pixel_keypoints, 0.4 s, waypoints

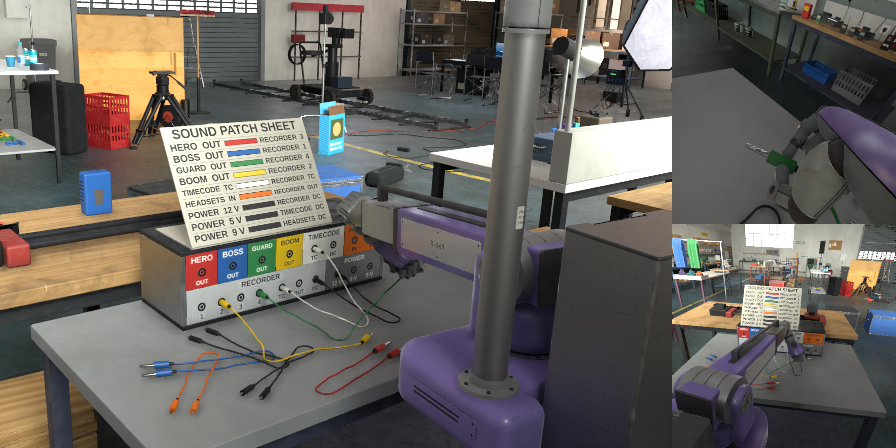R 177 131 1837, 14 79 60, 89 16 -42, 0, tips 18 35 104, 19 58 104, 7 33 70, -8 29 64, -17 31 57. Base. Camera 751, 4 -96 -28

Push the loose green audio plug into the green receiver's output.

R531513454524571456531571461t502518488i503484489m500500501r499500499l501500500 B500500500
